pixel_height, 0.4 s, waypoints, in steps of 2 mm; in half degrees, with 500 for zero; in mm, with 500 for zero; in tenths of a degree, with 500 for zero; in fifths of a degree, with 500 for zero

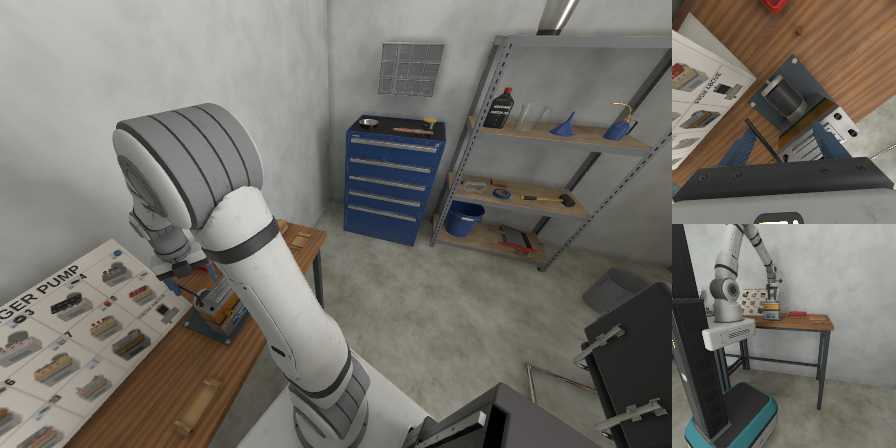R -389 528 371, 0 100 -1, 86 1 51, 81. Base. Head -51 40. Camera 1496, 0 64 77, 100 0 0

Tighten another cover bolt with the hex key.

R201279483502515500498 B500500500
